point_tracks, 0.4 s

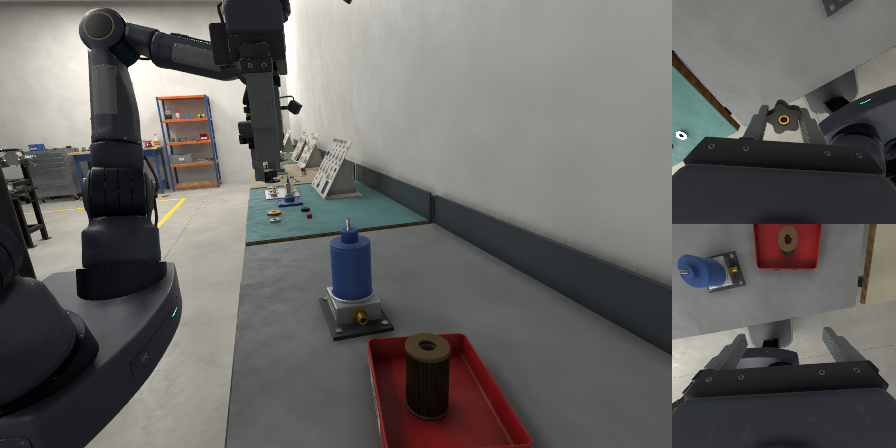R -68 -84 382, 6 96 28, 11 27 -96, 110. L -162 -117 848, 6 96 28, -40 28 -87, 44. Base. Camera 1205, -6 -96 -28
0: (256.9, 15.6, 0.348)
1: (273.7, 139.7, 0.444)
2: (266.1, 147.5, 0.320)
10: (259.8, 119.8, 0.814)
11: (257.6, 175.2, 0.820)
12: (273.2, 171.0, 0.876)
base: (0.000, 0.000, 0.000)

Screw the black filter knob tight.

0: (252.1, 12.5, 0.339)
1: (270.2, 140.3, 0.434)
2: (260.6, 147.9, 0.309)
10: (260.1, 119.8, 0.814)
11: (259.1, 174.9, 0.824)
12: (272.3, 171.3, 0.872)
